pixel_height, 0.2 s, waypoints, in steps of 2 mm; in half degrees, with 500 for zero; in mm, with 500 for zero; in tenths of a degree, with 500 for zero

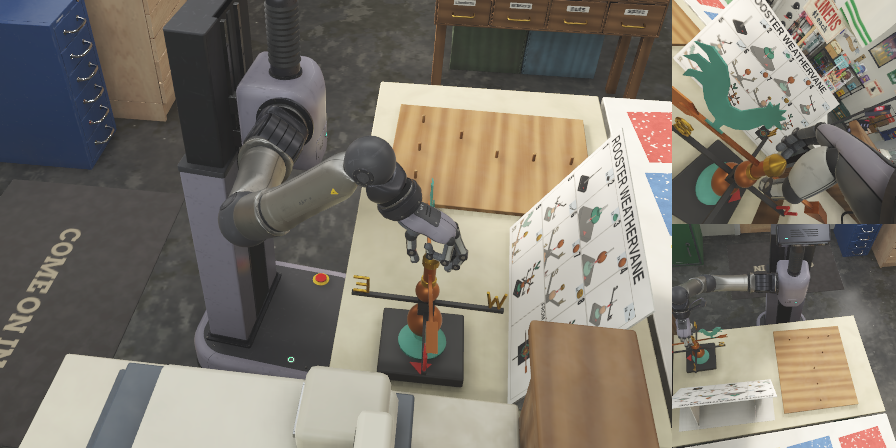R 138 779 772, 0 100 0, 97 0 -22, 37, tips 13 14 104, 20 64 105, 5 64 105, -8 34 55. Base. Camera 1799, -1 67 74, 100 1 0

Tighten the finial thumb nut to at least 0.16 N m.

R431258510500491500499t500499500i500500501m500500500r500500500 B500500500
